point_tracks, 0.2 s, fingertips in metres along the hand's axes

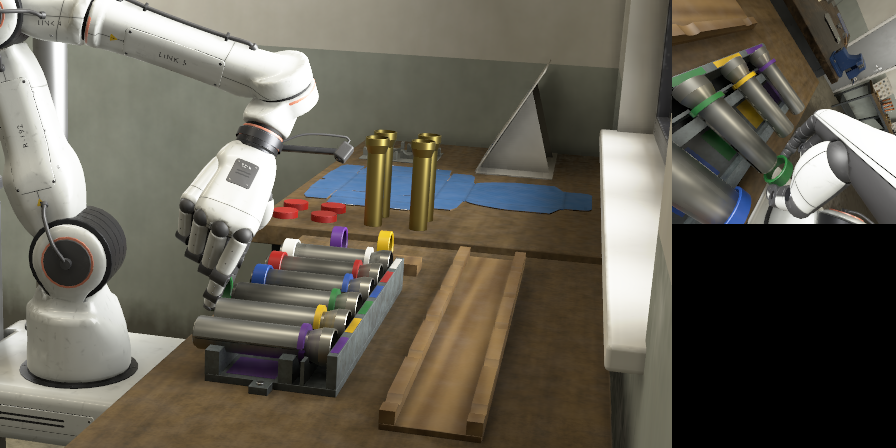R -160 85 1543, -30 84 44, -21 39 -90, 30, tips 22 31 177, 22 101 178, 9 64 89, -15 61 80, -31 59 73. Camera 495, 5 -97 -23
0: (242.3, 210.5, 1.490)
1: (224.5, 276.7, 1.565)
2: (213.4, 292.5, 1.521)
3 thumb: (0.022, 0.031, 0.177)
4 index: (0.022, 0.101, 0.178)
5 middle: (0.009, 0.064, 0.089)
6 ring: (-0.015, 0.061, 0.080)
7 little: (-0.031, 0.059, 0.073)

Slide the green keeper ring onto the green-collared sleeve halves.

0: (243.7, 211.0, 1.490)
1: (224.3, 279.6, 1.559)
2: (216.6, 290.7, 1.528)
3 thumb: (0.022, 0.044, 0.174)
4 index: (0.023, 0.088, 0.176)
6 ring: (-0.015, 0.062, 0.079)
7 little: (-0.030, 0.059, 0.073)
